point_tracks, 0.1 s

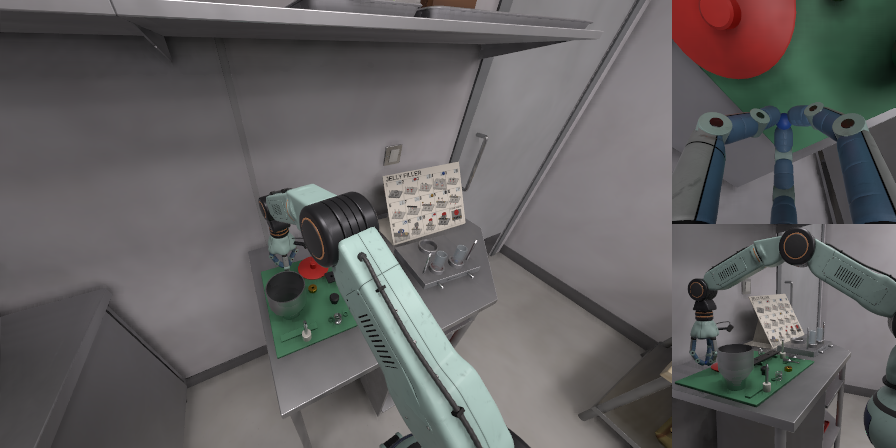R -179 148 804, 0 80 60, -65 45 -61, 9, tips 0 -13 144, 11 6 144, -11 6 144. Base. Camera 665, 0 -80 -60
0: (280.3, 239.0, 0.732)
1: (288.2, 262.1, 0.813)
2: (281.9, 266.7, 0.795)
3: (0.000, -0.013, 0.144)
4: (0.011, 0.006, 0.144)
5: (-0.011, 0.006, 0.144)
base: (0.000, 0.000, 0.000)

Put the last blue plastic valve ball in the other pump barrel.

0: (283.0, 234.4, 0.723)
1: (292.1, 257.3, 0.807)
2: (283.0, 263.7, 0.782)
3: (0.000, 0.012, 0.129)
4: (-0.019, -0.011, 0.119)
5: (0.019, -0.011, 0.120)
